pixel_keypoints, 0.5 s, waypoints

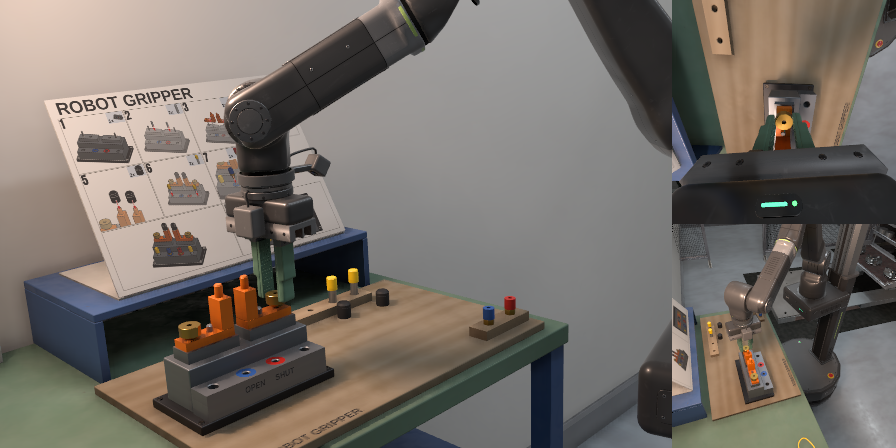R -76 82 1009, 6 97 24, 76 11 -64, 24. Base. Camera 1308, -6 -97 -25

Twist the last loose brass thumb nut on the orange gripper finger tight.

R430457500441591495436600504 B500500500
